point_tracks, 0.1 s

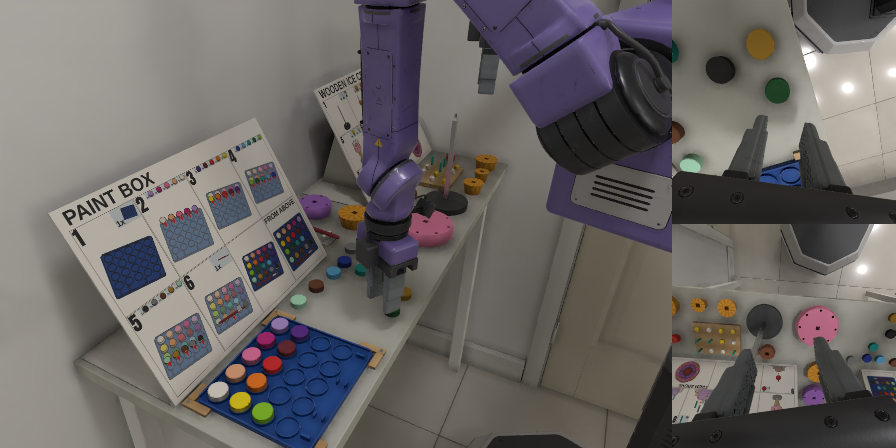R 292 -274 962, 0 87 50, -23 49 -84, 60. L 76 117 795, 0 87 49, 51 42 -75, 34. Base. Camera 1335, 0 -87 -50
0: (495.0, 15.6, 0.902)
1: (484.6, 77.1, 0.996)
2: (485.6, 87.2, 0.929)
10: (386.0, 231.5, 0.736)
11: (392.6, 305.0, 0.775)
12: (372.8, 286.9, 0.816)
base: (0.000, 0.000, 0.000)

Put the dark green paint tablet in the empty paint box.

0: (495.0, 15.6, 0.902)
1: (484.5, 77.1, 0.995)
2: (485.5, 87.2, 0.928)
10: (397.8, 228.2, 0.759)
11: (403.9, 299.2, 0.800)
12: (383.9, 281.9, 0.840)
